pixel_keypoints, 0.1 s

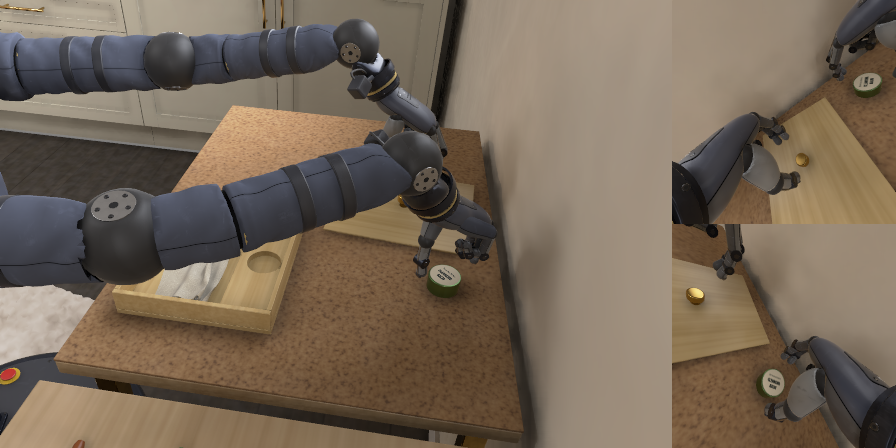R 161 53 773, -4 80 60, 89 -25 39, 73, tips 15 3 124, 24 91 125, 7 91 126, -10 40 66, -22 39 60. L 122 -98 912, -5 80 60, -99 -12 8, 52, tips 15 -14 125, 24 -81 125, 6 -81 125, -10 -41 66, -21 -39 60. Base. Camera 557, 5 -79 -61

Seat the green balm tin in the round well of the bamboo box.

R624459509581574507635547509t500500500i500500500m500500500r500500500l500500500 L579315500t500500500i500500500m500500500r500500500l500500501 B500500500
